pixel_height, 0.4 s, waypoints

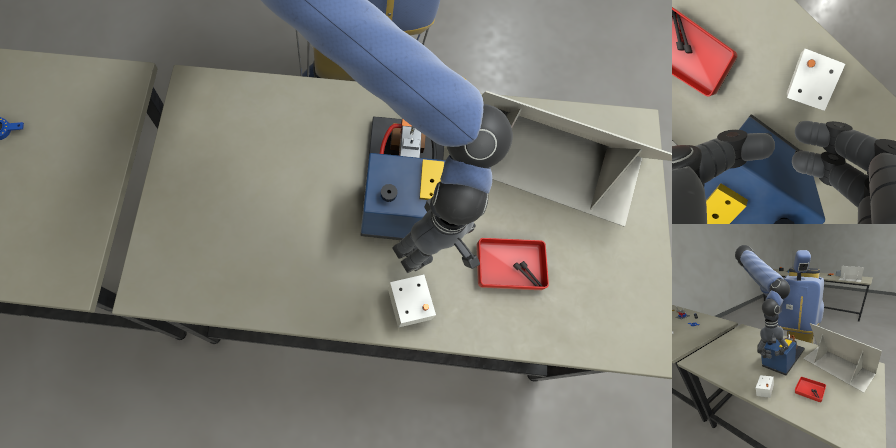R 174 992 289, 0 100 1, -88 0 -48, 17, tips 0 -20 159, 15 19 160, -15 19 160. Base. Camera 1192, -1 95 32, 100 1 0

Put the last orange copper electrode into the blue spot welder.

R425300109498487500501t500500500i500500500m500500500 B500500500
